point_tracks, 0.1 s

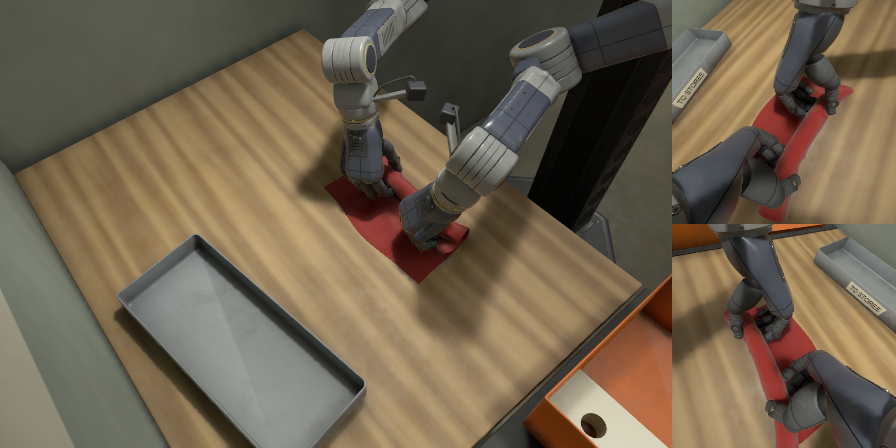R 96 -83 953, 44 25 86, -24 96 -15, 21, tips 24 29 125, 21 70 127, 3 60 126, -12 54 122, -28 56 109. L 168 -8 895, 43 25 87, 89 -29 -36, 19, tips 23 -32 123, 21 -71 126, 3 -62 125, -13 -57 121, -28 -59 109. Base. Camera 1574, -5 -58 -81
0: (362.4, 152.4, 0.849)
1: (391.6, 165.9, 0.956)
2: (386.4, 187.6, 0.950)
3: (0.024, 0.029, 0.125)
4: (0.021, 0.070, 0.127)
5: (0.003, 0.060, 0.126)
6: (-0.012, 0.054, 0.122)
7: (-0.028, 0.056, 0.109)
10: (413.7, 197.6, 0.791)
11: (446.7, 214.9, 0.888)
12: (424.5, 221.7, 0.902)
13: (0.023, -0.032, 0.123)
14: (0.021, -0.071, 0.126)
15: (0.003, -0.062, 0.125)
16: (-0.013, -0.057, 0.121)
17: (-0.028, -0.059, 0.109)
base: (0.000, 0.000, 0.000)

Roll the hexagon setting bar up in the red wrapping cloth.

0: (361.5, 151.8, 0.851)
1: (389.6, 169.2, 0.956)
2: (386.4, 182.9, 0.952)
3: (0.017, 0.047, 0.119)
4: (0.021, 0.052, 0.122)
5: (0.004, 0.054, 0.123)
10: (414.1, 198.3, 0.790)
11: (443.1, 217.0, 0.890)
12: (429.4, 221.2, 0.898)
13: (0.019, -0.059, 0.112)
14: (0.021, -0.047, 0.119)
15: (0.004, -0.051, 0.121)
16: (-0.013, -0.056, 0.121)
